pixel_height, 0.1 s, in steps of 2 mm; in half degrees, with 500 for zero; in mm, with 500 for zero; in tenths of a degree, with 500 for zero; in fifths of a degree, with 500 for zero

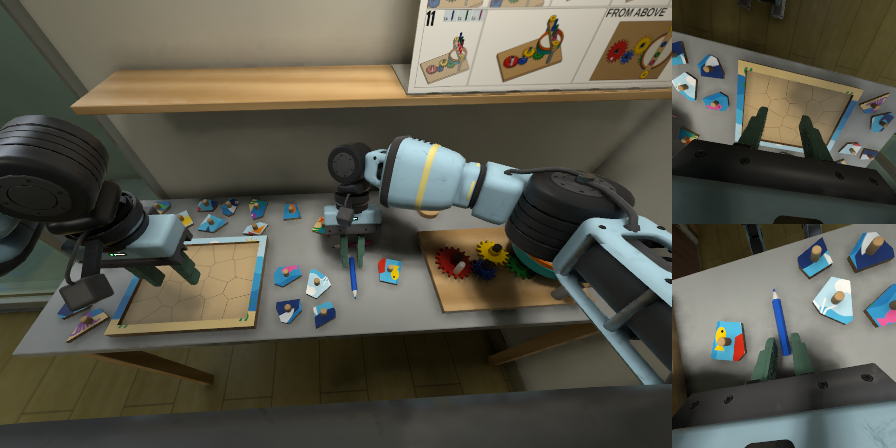R 35 460 264, 3 87 -49, -100 1 -5, 21. L -251 344 169, 0 100 0, -100 0 -5, 45. Base. Head -3 52. Camera 1236, 0 78 62, 100 0 0

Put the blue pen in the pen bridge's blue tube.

R351260388500500500479 L173276446 B500500500 E499500
